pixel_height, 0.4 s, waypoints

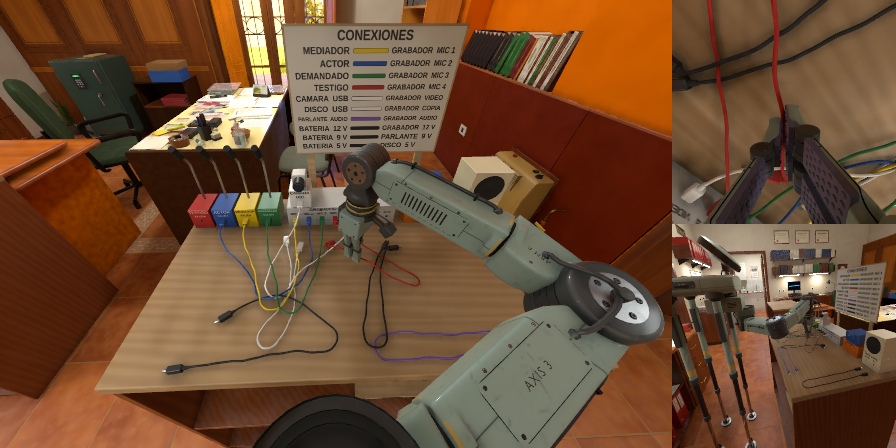R 46 458 413, -4 100 3, -62 0 -79, 2. Base. Head 0 41. Camera 508, 0 66 75, 100 0 0

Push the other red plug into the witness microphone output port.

R351272042499553500499
